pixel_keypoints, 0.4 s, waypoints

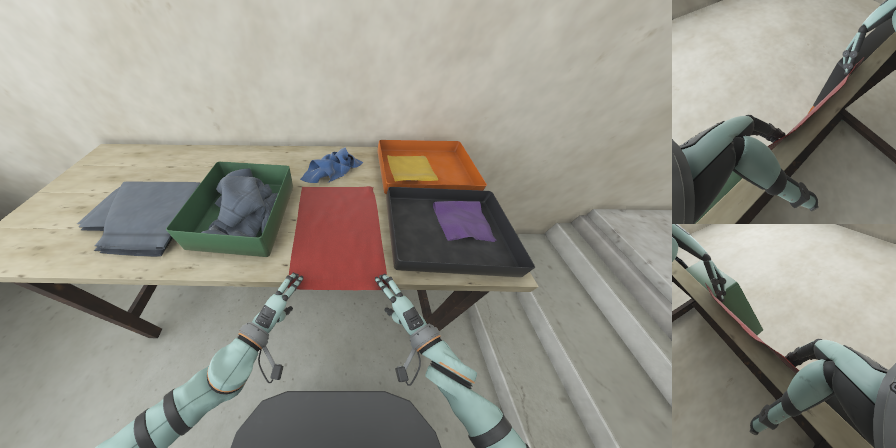R 122 182 570, -34 -11 93, -28 -94 -21, 79, tips 13 -6 105, 17 85 105, 3 85 105. L -108 179 572, 34 -11 94, -29 93 21, 79, tips 13 7 104, 18 -86 105, 4 -85 105. Base. Head 0 40. Camera 1328, 0 -65 -76

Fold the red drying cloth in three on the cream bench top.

R578643498551630497542583500t500500500i501498501m500498501 L427641497452628496461581499t500500500i500503500m500502500 B500500500
